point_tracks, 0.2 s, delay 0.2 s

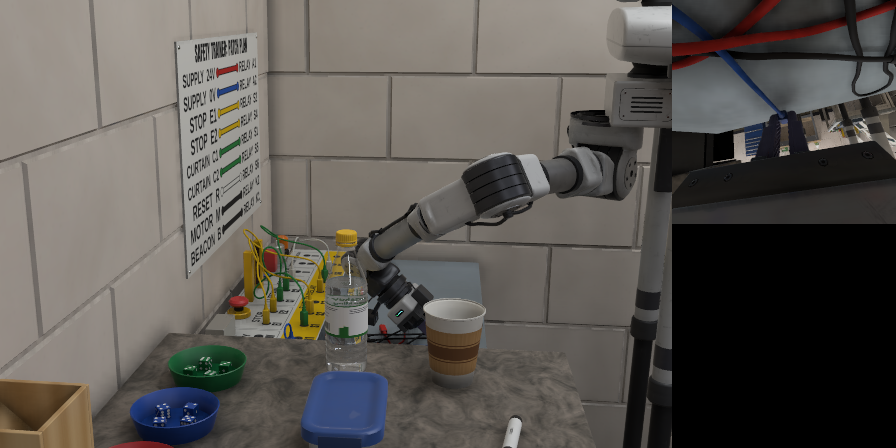R 209 226 1586, 71 70 -4, 29 -24 93, 12. Base. Camera 641, 0 -97 -25
0: (400.0, 297.4, 1.591)
1: (443.8, 345.0, 1.571)
2: (446.6, 338.9, 1.601)
base: (0.000, 0.000, 0.000)

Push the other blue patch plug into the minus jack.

0: (424.4, 277.3, 1.515)
1: (462.2, 332.5, 1.510)
2: (463.6, 328.6, 1.528)
